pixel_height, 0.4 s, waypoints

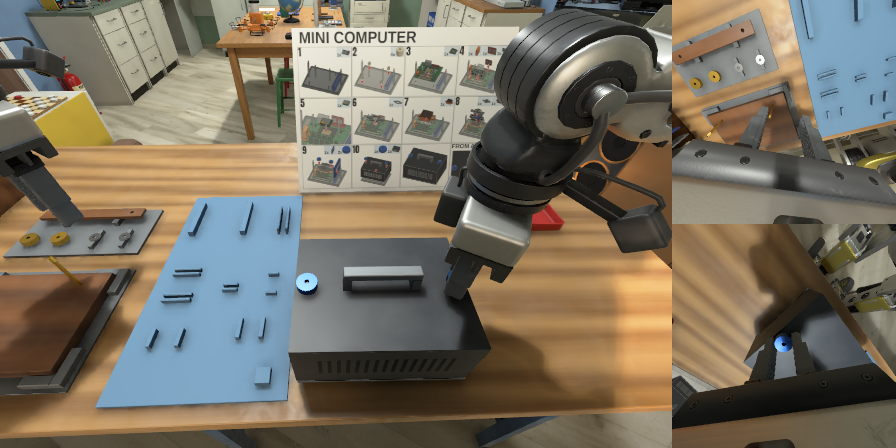R 138 267 187, 0 100 0, -48 -1 -87, 23. L -334 223 257, 0 100 -1, 87 0 -49, 44. Base. Head -6 45. Camera 370, 0 70 71, 100 0 0

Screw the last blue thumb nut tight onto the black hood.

R456275101500545500477 L054205148
